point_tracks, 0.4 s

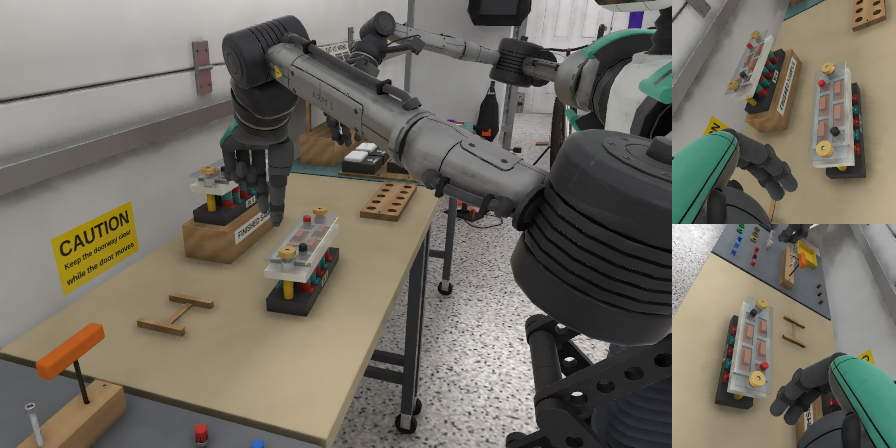R 30 -171 1001, -1 93 37, -60 29 -75, 29, tips 15 25 124, 23 68 126, 6 69 126, -10 40 66, -22 39 59. L -79 -20 640, 0 92 40, 28 38 -88, 30, tips 15 -24 124, 23 -69 126, 7 -69 125, -10 -40 66, -21 -39 60. Base. Camera 1298, 0 -92 -38
0: (351.6, 71.9, 0.956)
1: (357.3, 133.5, 1.019)
2: (343.0, 137.6, 0.982)
3: (0.015, 0.025, 0.124)
4: (0.023, 0.068, 0.126)
5: (0.006, 0.069, 0.126)
6: (-0.010, 0.040, 0.066)
7: (-0.022, 0.039, 0.059)
10: (267.3, 110.5, 0.593)
11: (275.6, 214.0, 0.619)
12: (268.6, 200.0, 0.662)
13: (0.015, -0.024, 0.124)
14: (0.023, -0.069, 0.126)
15: (0.007, -0.069, 0.125)
16: (-0.010, -0.040, 0.066)
17: (-0.021, -0.039, 0.060)
base: (0.000, 0.000, 0.000)

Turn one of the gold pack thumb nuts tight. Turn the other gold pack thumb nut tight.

done
